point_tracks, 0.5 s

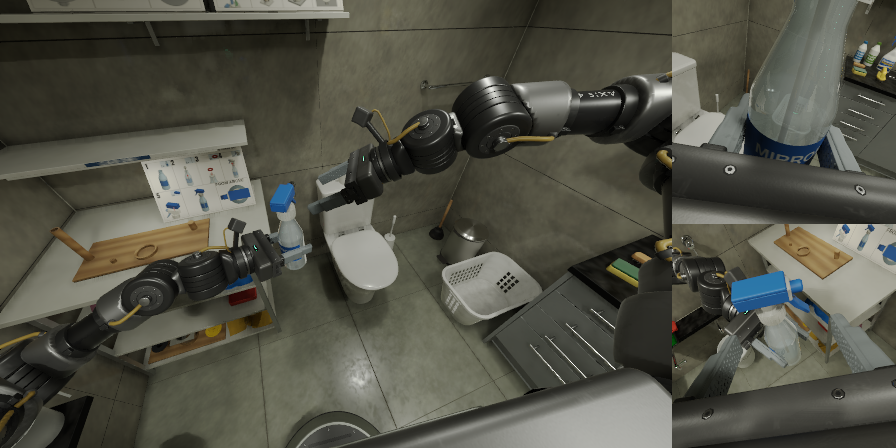R -30 -63 441, -84 30 45, 14 -69 71, 88. L -88 40 543, 80 -28 54, 59 56 -58, 56. Base. Head -11 44. Camera 1589, 0 -72 -69
0: (376.2, 166.0, 0.387)
1: (314.3, 208.6, 0.403)
2: (324.4, 176.3, 0.479)
10: (249.1, 257.3, 0.479)
11: (306.8, 249.5, 0.521)
12: (291.3, 230.5, 0.565)
base: (0.000, 0.000, 0.000)
head: (-0.196, 0.768)

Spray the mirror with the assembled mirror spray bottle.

0: (373.5, 165.4, 0.390)
1: (312.2, 207.9, 0.405)
2: (322.6, 176.0, 0.482)
10: (248.4, 256.4, 0.482)
11: (304.9, 247.6, 0.527)
12: (291.2, 231.0, 0.566)
base: (-0.028, -0.001, 0.057)
head: (-0.193, 0.766)
